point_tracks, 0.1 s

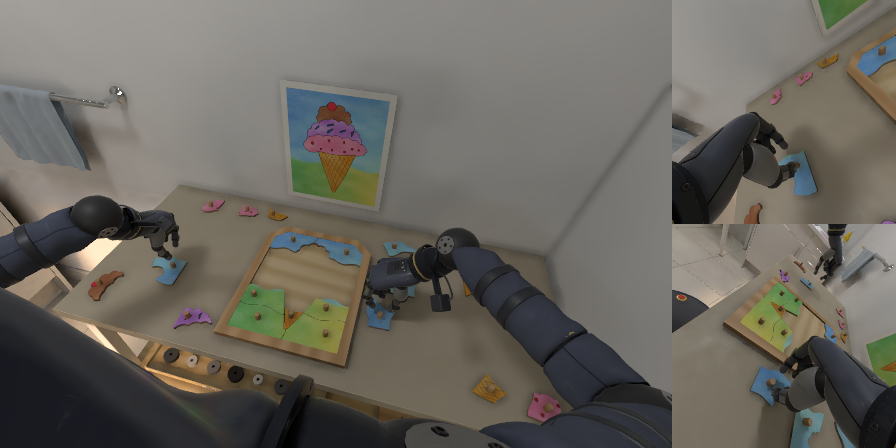R 97 174 710, -3 73 68, -97 -19 16, 12, tips 15 28 124, 15 66 126, 6 43 74, -10 40 66, -21 39 59. L -382 57 770, -1 72 69, -7 69 -72, 12, tips 15 -28 124, 15 -66 125, 6 -44 74, -10 -40 66, -21 -39 59. Base. Camera 656, 4 -73 -68
0: (388.4, 268.9, 0.628)
1: (387.9, 306.3, 0.707)
2: (373.2, 302.8, 0.712)
3: (0.015, 0.028, 0.124)
4: (0.015, 0.066, 0.126)
5: (0.006, 0.043, 0.074)
6: (-0.010, 0.040, 0.066)
7: (-0.021, 0.039, 0.059)
10: (151.0, 208.9, 0.687)
11: (167.4, 252.9, 0.759)
12: (173.2, 242.7, 0.782)
13: (0.015, -0.028, 0.124)
14: (0.015, -0.066, 0.125)
15: (0.006, -0.044, 0.074)
16: (-0.010, -0.040, 0.066)
17: (-0.021, -0.039, 0.059)
base: (0.000, 0.000, 0.000)

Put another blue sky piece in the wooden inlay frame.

0: (388.4, 268.9, 0.628)
1: (388.0, 306.3, 0.707)
2: (373.2, 302.8, 0.713)
5: (0.006, 0.044, 0.073)
10: (126.6, 213.2, 0.676)
11: (146.1, 257.5, 0.747)
12: (150.6, 247.0, 0.770)
14: (0.015, -0.065, 0.125)
16: (-0.010, -0.040, 0.065)
17: (-0.021, -0.040, 0.059)
